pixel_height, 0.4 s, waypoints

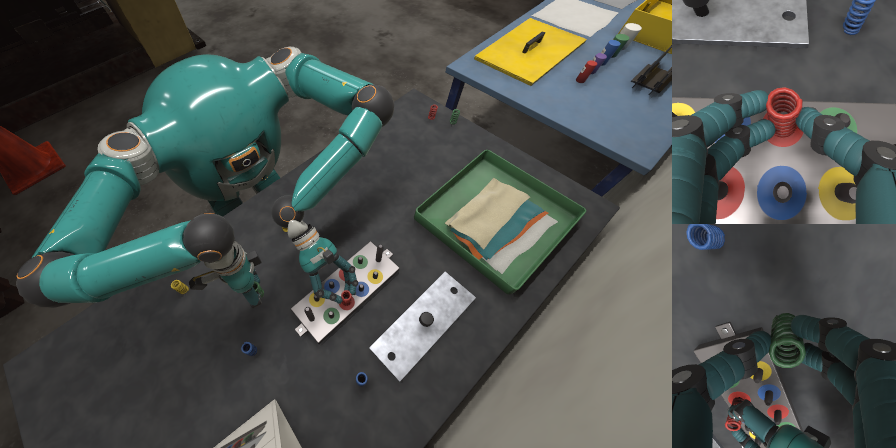R -214 634 223, 0 100 0, -46 0 89, 15, tips 0 -17 146, 12 13 146, -12 16 147. L -22 713 237, 49 64 -59, -76 0 -64, 16, tips 0 17 145, 12 -18 147, -12 -14 147. Base. Camera 777, -5 86 52, 100 5 0

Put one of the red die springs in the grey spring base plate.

R252288143500500500486t500509497i500496499m500490496 L342292063500500500497t500501500i500501500m500501500 B500500500
